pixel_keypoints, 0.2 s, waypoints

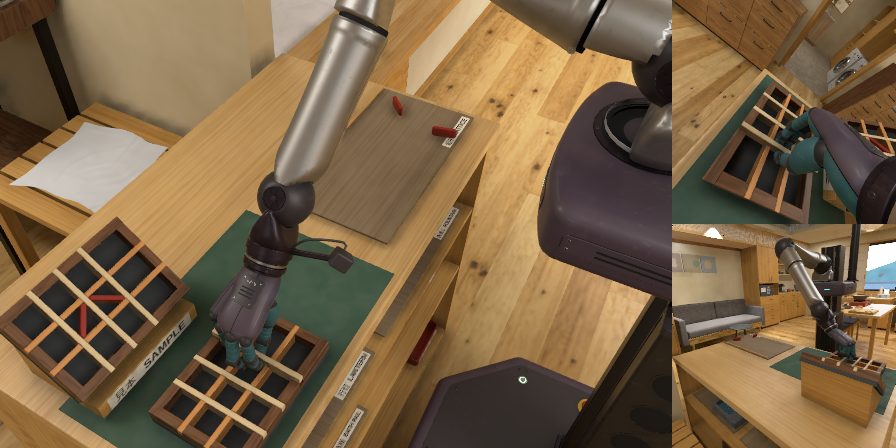R -114 186 889, -2 71 70, -51 60 -62, 4, tips 15 37 125, 24 56 126, 6 56 125, -10 41 59, -22 40 54. Base. Camera 810, 0 -69 -73

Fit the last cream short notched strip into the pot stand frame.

R413618502424688502416702505t501506498i499497498m500496498r500500500l501500501 B500500500
